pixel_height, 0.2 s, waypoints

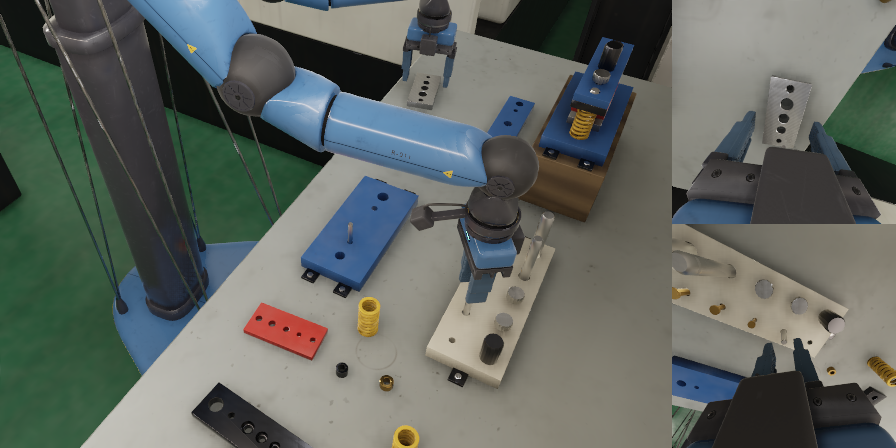R 201 695 534, 0 100 0, 10 0 -99, 28. L 201 745 1145, 0 100 0, -96 0 27, 78. Base. Camera 789, 0 73 69, 100 0 0

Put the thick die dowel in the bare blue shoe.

R471291077 L425075044 B500500500
